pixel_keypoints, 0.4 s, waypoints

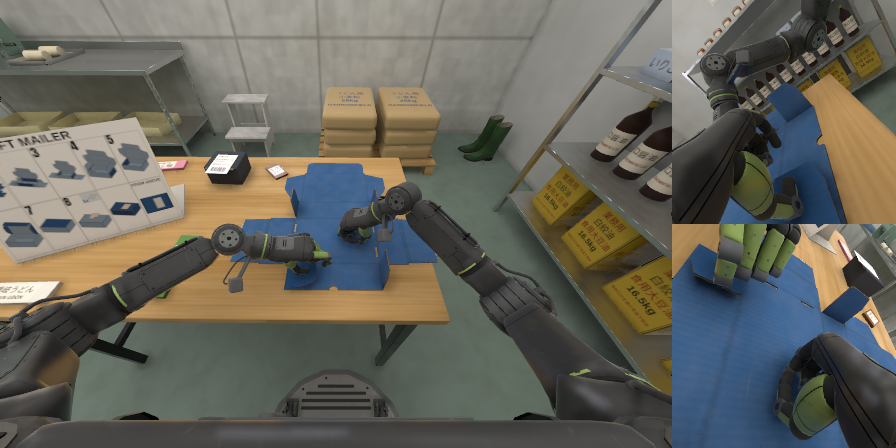R 48 55 669, -1 66 75, -94 -25 21, 0, tips 18 41 106, 20 50 107, 6 45 63, -10 43 56, -22 42 51. L -47 116 578, 47 55 68, -88 37 31, 24, tips 16 -20 106, 17 -74 107, 7 -44 73, -10 -40 65, -21 -39 58. Base. Head 0 49. Camera 537, 0 -66 -75

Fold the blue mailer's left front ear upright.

R518486507518529505512526505t504522483i505480484m500499501r500500500l501499501 L450524474469564481486555478t499506501i499496500m500500502r500500501l500500501 B500500500
